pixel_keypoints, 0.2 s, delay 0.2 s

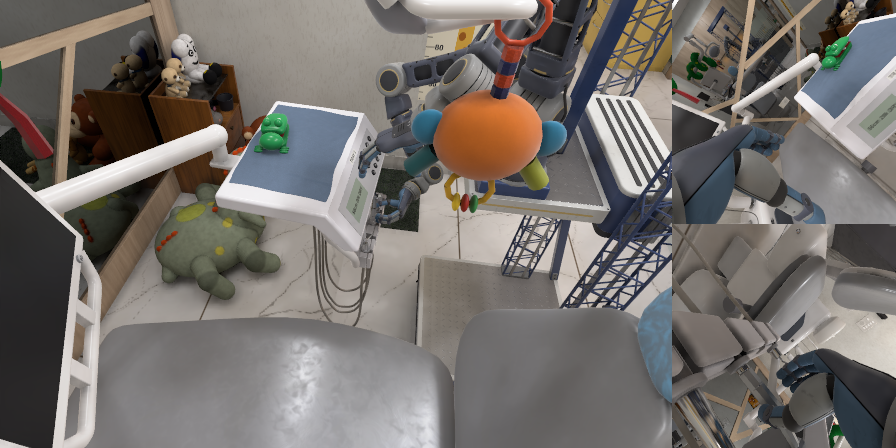R 133 -36 1353, -99 16 3, 12 84 -53, 36, tips 13 15 104, 18 64 105, 4 64 105, -11 64 102. L 104 -104 809, 0 68 73, 99 12 -11, 81, tips 13 10 103, 18 -89 104, 3 -89 105, -11 -90 102. Camera 1752, 0 -68 -73

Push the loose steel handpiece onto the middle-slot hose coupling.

R576472503538471501541490505t500501500i500500500m500500500r500499501 L560335500580422500527413500
